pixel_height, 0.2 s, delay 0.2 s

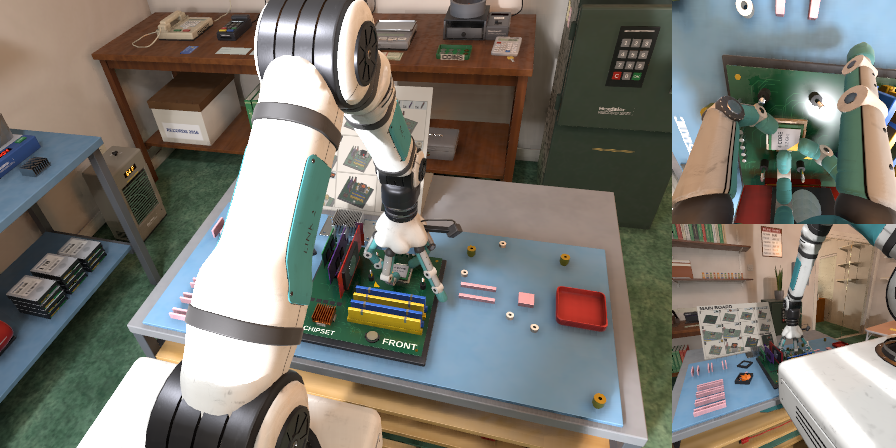R 57 754 713, -2 100 -2, -92 -2 -39, 34, tips 0 -24 133, 100 -33 140, 15 20 133, -15 20 133, -90 -29 145. Base. Camera 792, -7 65 75, 100 10 0

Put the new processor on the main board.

R400271036500500500507t500496500i500500500m502503500r498503500l500500500 B500500500
